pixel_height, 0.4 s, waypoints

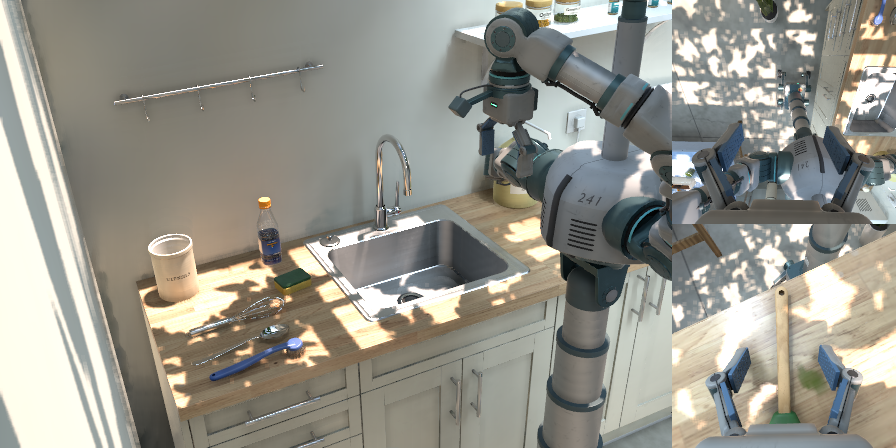R 725 1100 1824, 1 83 -55, -100 1 0, 84. L 253 479 1068, 0 100 0, -38 0 92, 96. Base. Camera 1120, -3 47 88, 100 6 0

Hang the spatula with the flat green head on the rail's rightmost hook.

R595244018500500500459 L503164641 B500500500
